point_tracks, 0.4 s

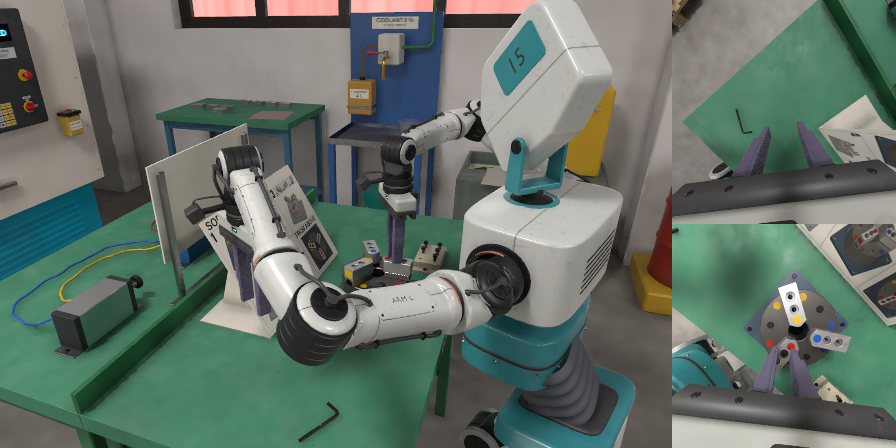R 141 74 1156, 2 91 42, -22 -41 89, 22. L -147 140 885, 2 90 43, -63 -32 71, 50. Base. Camera 697, -2 -91 -42
0: (395.4, 207.5, 1.106)
1: (396.9, 257.9, 1.138)
2: (391.2, 249.8, 1.175)
10: (247.8, 241.1, 0.834)
11: (244.9, 291.5, 0.909)
12: (264.2, 307.9, 0.860)
base: (0.000, 0.000, 0.000)

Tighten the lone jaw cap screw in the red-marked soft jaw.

0: (395.4, 208.0, 1.106)
1: (402.3, 255.9, 1.148)
2: (385.8, 252.5, 1.165)
10: (247.7, 240.8, 0.834)
11: (244.8, 291.3, 0.909)
12: (264.2, 307.7, 0.860)
